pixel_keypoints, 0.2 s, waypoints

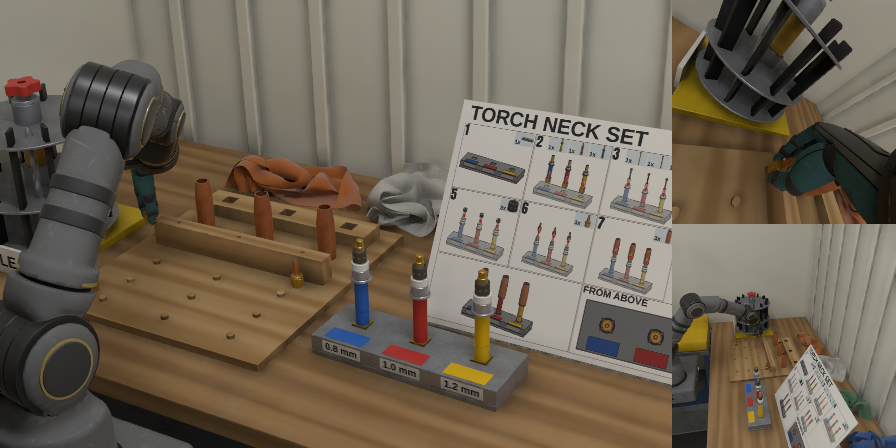R -276 -16 1661, 5 89 45, -33 -41 85, 10, tips 12 28 104, 18 52 106, 3 50 105. Base. Camera 792, -5 -89 -45

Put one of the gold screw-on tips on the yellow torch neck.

R334350465345471469342463464t501508497i499493498m500497499 B500500500
